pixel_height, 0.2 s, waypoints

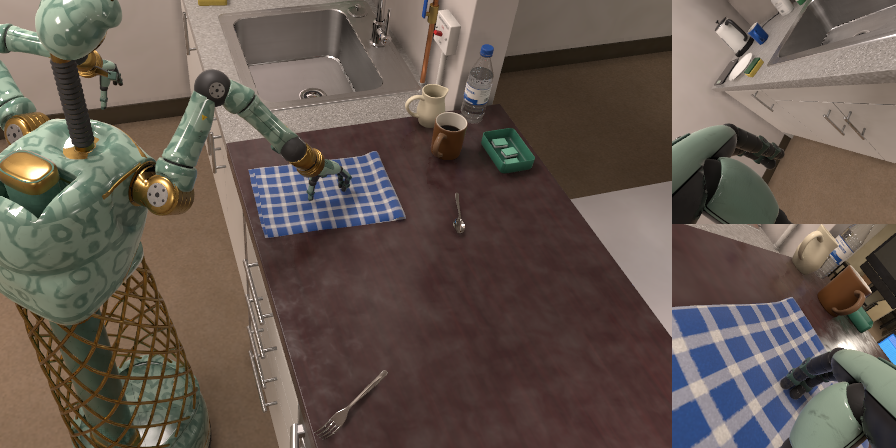R 41 1158 1226, 1 100 0, 86 -1 51, 70, tips 14 -2 104, 17 81 105, 3 81 105. L -492 1068 1447, 0 100 0, -15 0 -99, 81, tips 13 10 103, 18 -89 104, 3 -89 105. Camera 1173, 4 72 69, 100 -5 0

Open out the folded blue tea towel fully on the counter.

R334202014500471500499t499500500i501500500m500500501 L110093105500501501500
